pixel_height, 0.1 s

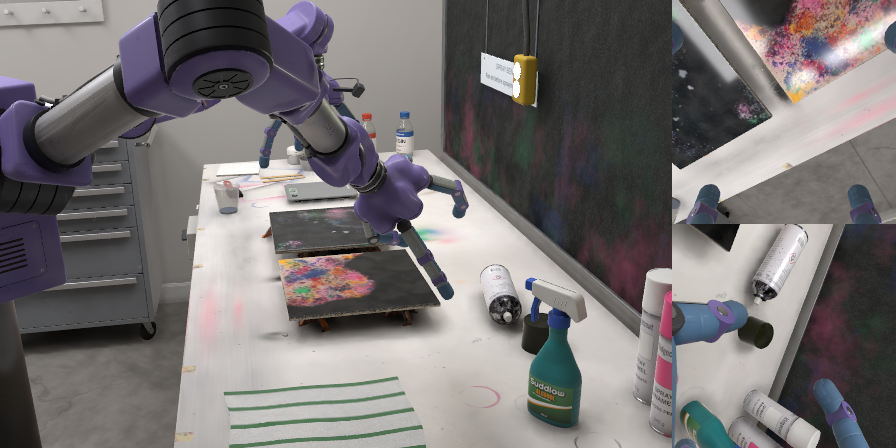R 146 431 1215, 56 63 53, 81 -54 -22, 87, tips 0 -53 179, 143 0 160, 0 53 179, -143 0 160. L -61 388 1569, 0 100 0, 33 0 -94, 195, tips 0 110 179, 110 0 179, 0 -110 179, -110 0 179. Camera 692, -1 33 94, 100 3 0

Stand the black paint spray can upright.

R436221269502503497501t500500500i503500497m500500500r497500497 L313154304
